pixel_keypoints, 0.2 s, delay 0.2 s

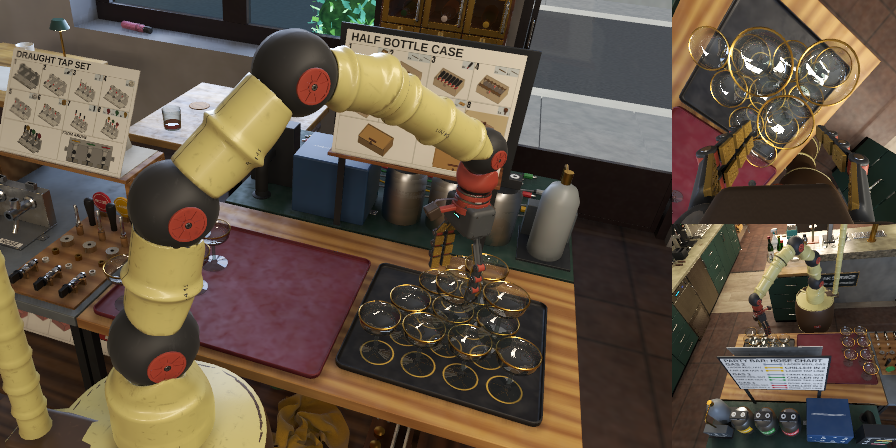R 236 105 1158, -7 84 54, 38 52 -76, 100. Camera 944, 7 -84 -54

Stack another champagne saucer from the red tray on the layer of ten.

R584469511561520513591574507
